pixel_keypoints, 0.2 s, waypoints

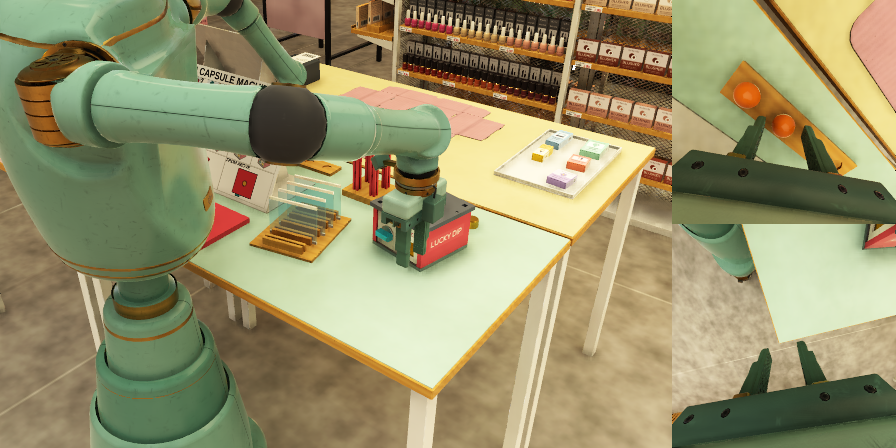R 122 46 1095, 0 86 52, 65 -40 65, 37. L -120 -210 1885, 0 85 52, 99 6 -9, 51. Base. Camera 831, 0 -85 -52

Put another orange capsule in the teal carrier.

R578444500 L455328501467389501445388501 B500500500
